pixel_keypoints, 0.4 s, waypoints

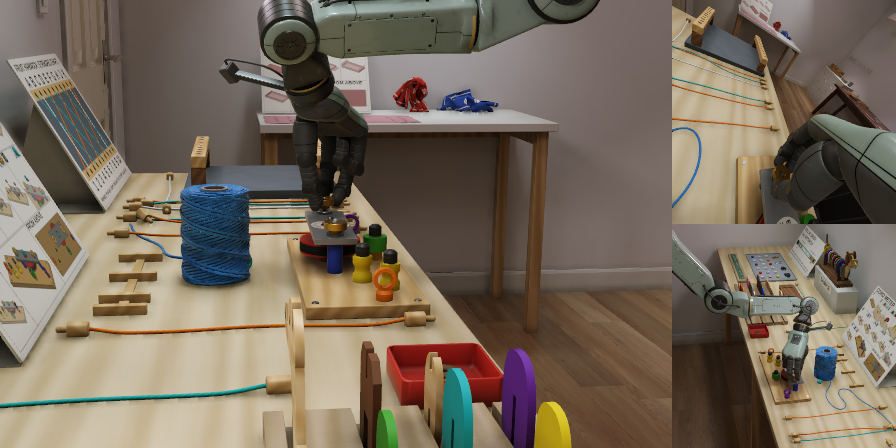R -18 -40 1263, -2 97 22, 51 -18 84, 18, tips 19 36 148, 31 73 150, 8 75 149, -13 52 68. Camera 318, 1 -98 -21

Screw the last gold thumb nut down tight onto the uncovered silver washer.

R487331501481459507493457494t503524492i498488496m499489496r500500500
